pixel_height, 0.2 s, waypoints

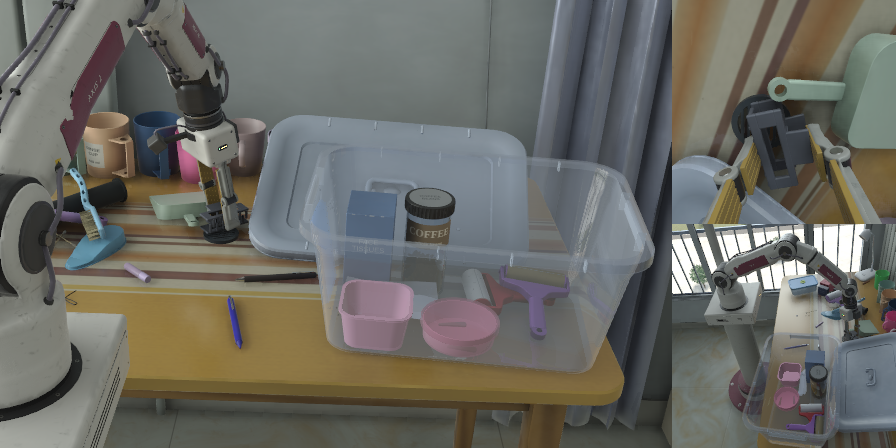R -169 745 1475, 14 98 11, -60 0 80, 47. Camera 779, 2 46 89, 100 -4 0

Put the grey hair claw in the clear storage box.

R215188084500500500494
